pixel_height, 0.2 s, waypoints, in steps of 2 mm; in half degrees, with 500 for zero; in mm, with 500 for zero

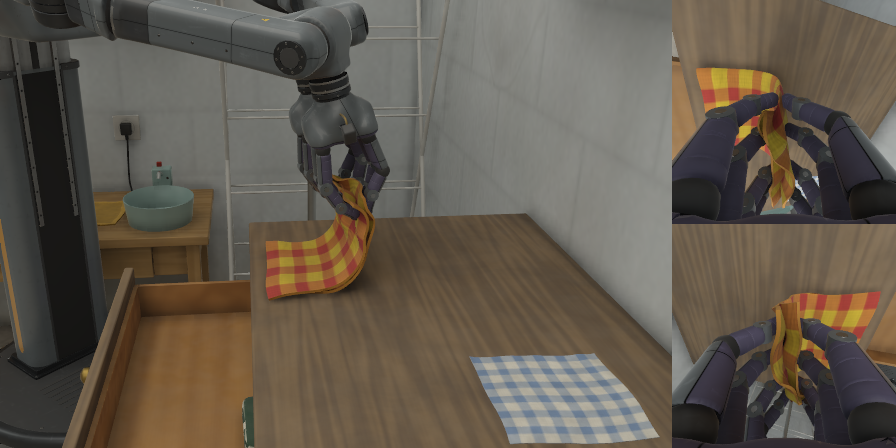R 38 394 1066, 23 97 5, -95 24 -21, 1, tips 22 -9 176, 22 11 177, -22 8 177, -22 -12 176. L 13 408 1174, 24 97 2, 94 -23 25, 0, tips 22 4 176, 22 -16 177, -22 -12 176, -22 8 175. Camera 1314, 1 38 93, 100 -1 0

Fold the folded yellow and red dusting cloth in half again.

R356201460500500500499t500536477i500449464m500451464r500548467 L339186453500500500499t501466477i500550466m500549465r500454466
